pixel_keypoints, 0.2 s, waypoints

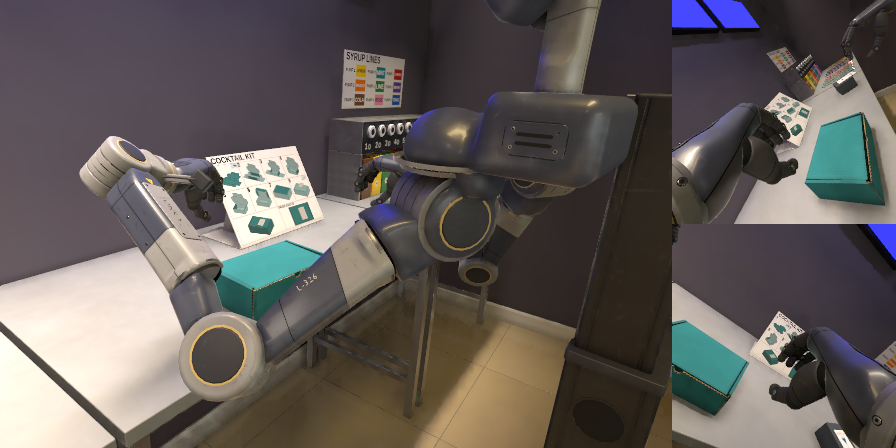R 74 -69 984, -51 66 55, -65 -71 25, 35, tips 15 22 124, 21 72 126, 4 72 125, -13 73 122, -28 75 109. L -236 -34 796, 10 61 78, -23 78 -58, 30, tips 15 -24 124, 21 -70 125, 4 -69 125, -12 -70 122, -28 -72 109. Base. Camera 1368, 4 -95 -31

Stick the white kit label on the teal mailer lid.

R562397501540469500523442502t500500500i500500500m500500500r500500500l500501500 L352401501371485503380458499t499500500i500500500m500499500r500499500l500500500 B478458501
